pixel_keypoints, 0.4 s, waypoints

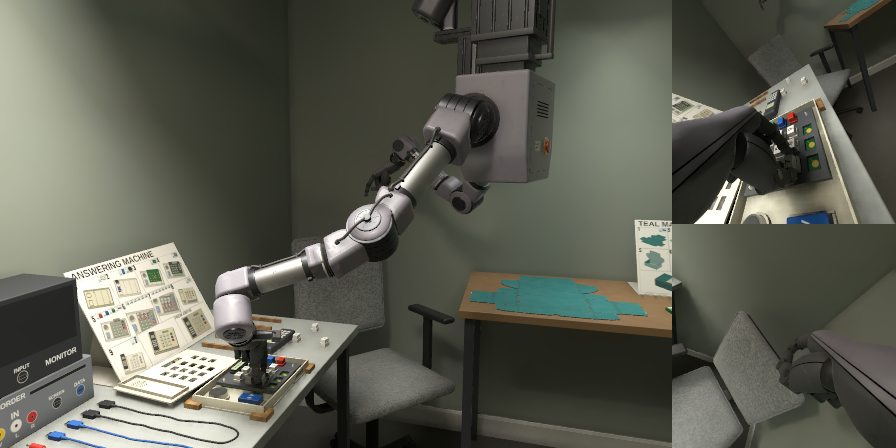R 180 -115 2012, 1 99 14, -83 -7 55, 0, tips 33 78 94, 26 110 121, 5 40 64, -11 37 59, -27 36 54. L -174 339 1157, 5 95 30, -3 30 -95, 6, tips 14 -32 124, 22 -61 126, 5 -44 66, -12 -42 59, -27 -39 54. Base. Camera 543, -1 -99 -14

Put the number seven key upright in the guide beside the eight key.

R545410500t500500500i500500500m500500500r500500500l500500500 L418654500422728502424720497t501495499i500505499m500500500r500501501l500500500 B500500500
